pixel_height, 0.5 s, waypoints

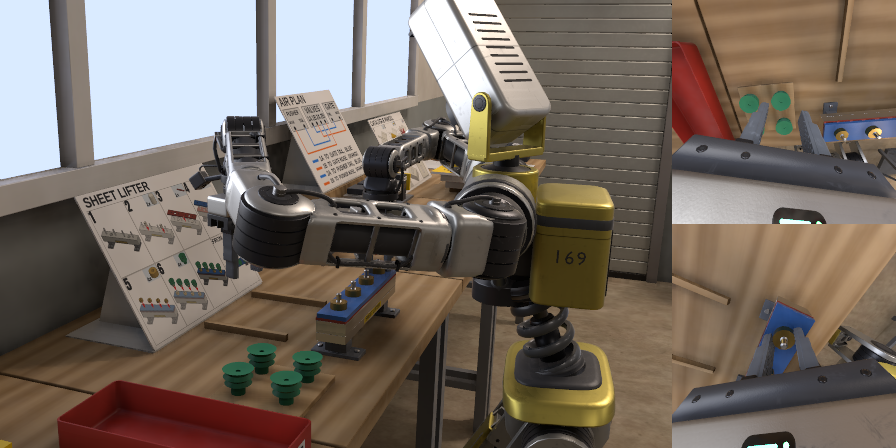R 92 427 1410, 0 100 0, 96 0 29, 28. L -140 345 1122, 0 100 0, 63 0 77, 43. Base. Camera 526, 0 24 97, 100 -2 0

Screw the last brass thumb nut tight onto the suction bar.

R377265099500501500528 L244266180 B500500500
